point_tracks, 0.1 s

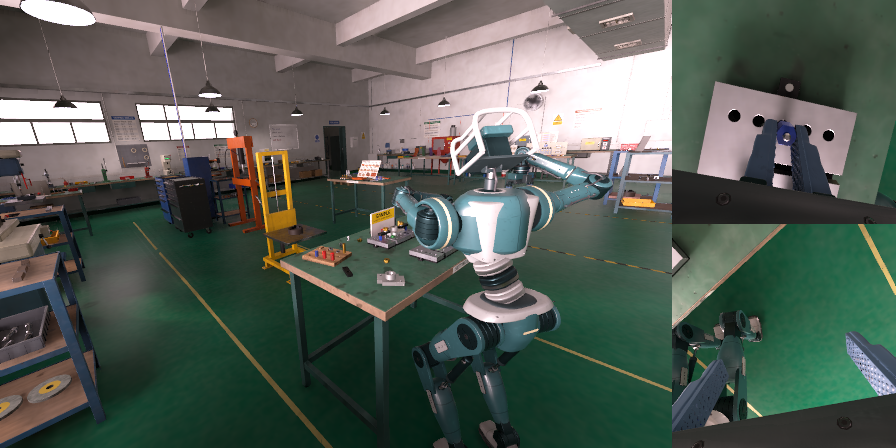R 881 -127 1356, 6 96 27, 95 -13 27, 110. L 616 54 1520, 30 83 47, 67 17 -73, 15. Base. Camera 568, -6 -96 -27
0: (520.0, 171.8, 1.323)
1: (506.4, 198.3, 1.338)
2: (527.4, 195.4, 1.373)
10: (446.0, 214.2, 1.464)
11: (451.6, 233.6, 1.507)
12: (445.4, 232.3, 1.532)
base: (0.000, 0.000, 0.000)

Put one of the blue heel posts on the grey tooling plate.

10: (445.9, 215.3, 1.465)
11: (450.2, 234.4, 1.514)
12: (446.6, 233.6, 1.529)
